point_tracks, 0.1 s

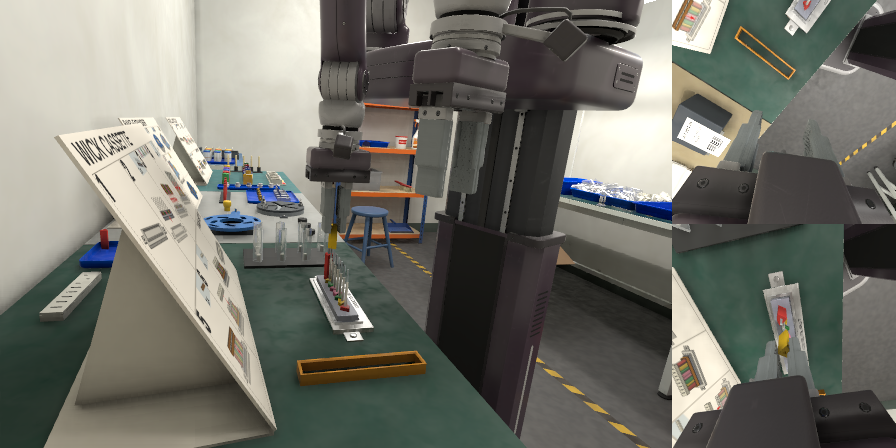R -4 1 658, -7 97 24, 97 1 25, 13. L 116 -43 417, -6 97 24, 76 -11 64, 50. Base. Camera 284, 6 -97 -24
0: (337.9, 149.5, 0.629)
1: (322.9, 223.4, 0.654)
2: (342.6, 223.5, 0.662)
10: (462.8, 58.3, 0.388)
11: (465.2, 180.1, 0.439)
12: (425.9, 183.0, 0.394)
base: (0.000, 0.000, 0.000)

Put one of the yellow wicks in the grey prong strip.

0: (337.7, 151.8, 0.629)
1: (323.6, 225.6, 0.655)
2: (341.3, 225.7, 0.662)
10: (462.6, 58.4, 0.388)
11: (465.1, 180.1, 0.439)
12: (425.8, 183.0, 0.394)
